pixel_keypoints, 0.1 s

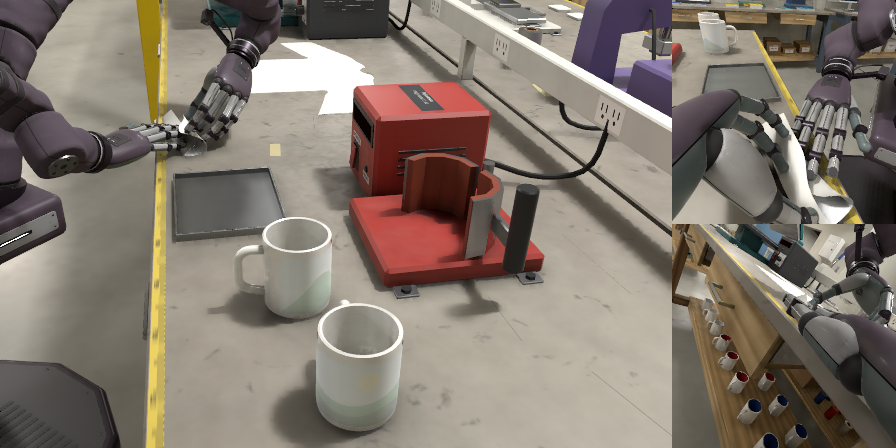R -362 -74 1183, 7 56 82, 44 -76 48, 32, tips 61 118 83, 27 159 110, 4 171 116, -18 161 111, -40 133 101. L -270 -192 1218, -63 76 18, -25 -41 87, 63, tips 15 7 140, 21 -91 141, 4 -50 141, -12 -92 136, -28 -94 121. Camera 1366, 3 -86 -50

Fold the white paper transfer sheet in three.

R277371501290454500309420502i500500500m500500500r499500500l499503496 L394269500354337502357356498t500500500i500500500m500500500r500500500l500500500
